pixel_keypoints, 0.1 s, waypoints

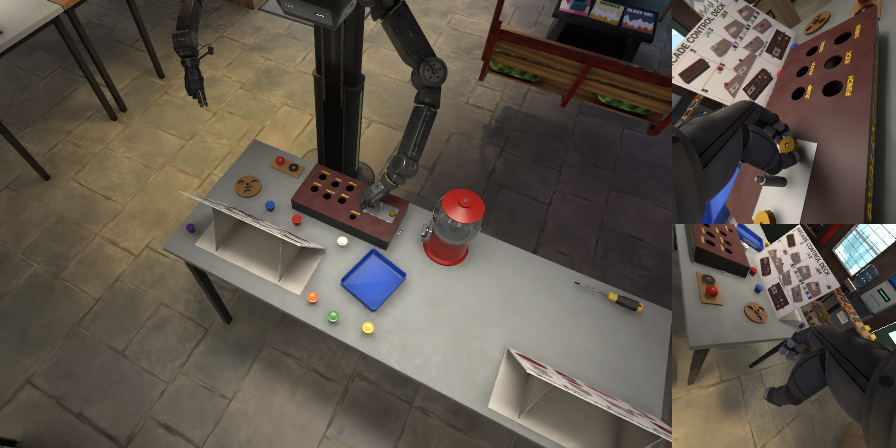R -491 -466 1572, 0 54 84, 21 83 -52, 50, tips 13 8 104, 20 71 106, 5 71 105, -8 34 56, -18 33 50. L 119 -72 1486, -2 54 84, 94 -27 19, 17, tips 14 -24 104, 20 -53 106, 5 -52 105, -8 -34 48, -18 -35 43. Base. Camera 2090, 0 -54 -84

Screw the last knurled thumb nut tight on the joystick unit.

R359271501367301502368323499t500499501i500500500m500500501r500500500l500500500 L536436500539464502527472498t501501500i501499500m500498500r501501501l500501501 B500500500
